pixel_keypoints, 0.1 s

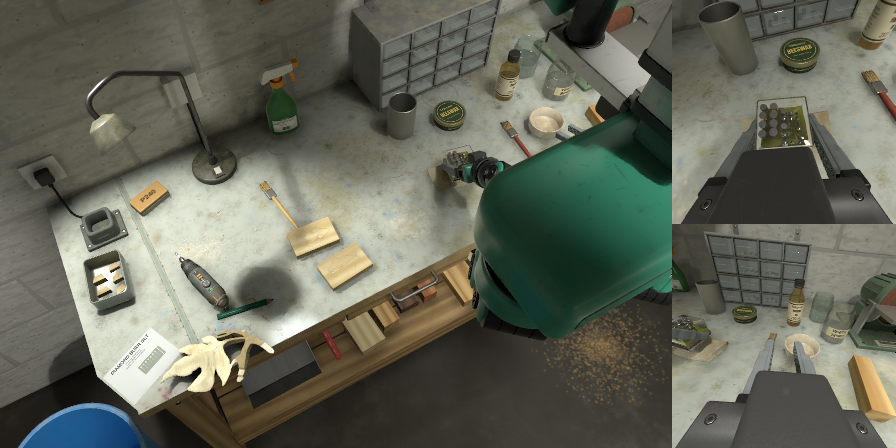R 553 -219 1359, -47 -53 71, 86 -45 23, 28. L 309 -152 1415, -17 -24 95, 96 -26 11, 66. Base. Camera 1179, -5 -52 -85

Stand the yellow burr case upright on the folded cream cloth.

R768395500 L640423509635408509607419510 B500500500
